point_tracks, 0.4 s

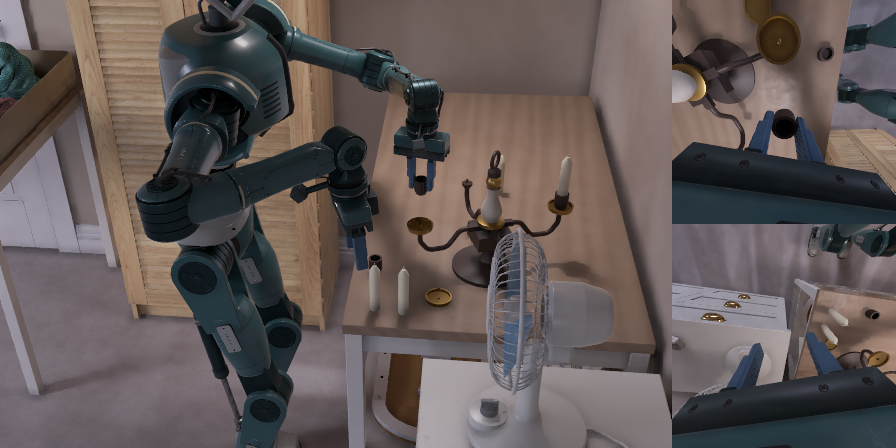R 37 49 1504, 12 83 55, -22 -52 83, 60. L 185 -88 1853, 4 84 54, -92 -18 35, 29. Base. Camera 1940, -3 -84 -54
0: (348.3, 193.2, 1.438)
1: (361.4, 263.4, 1.471)
2: (350.5, 238.5, 1.537)
10: (421.0, 132.6, 1.789)
11: (409.4, 180.5, 1.862)
12: (431.1, 184.1, 1.845)
base: (0.000, 0.000, 0.000)

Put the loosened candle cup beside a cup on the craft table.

0: (348.3, 193.0, 1.438)
1: (361.5, 263.2, 1.471)
2: (350.6, 238.4, 1.537)
10: (424.0, 113.8, 1.865)
11: (414.0, 159.4, 1.942)
12: (431.6, 164.6, 1.919)
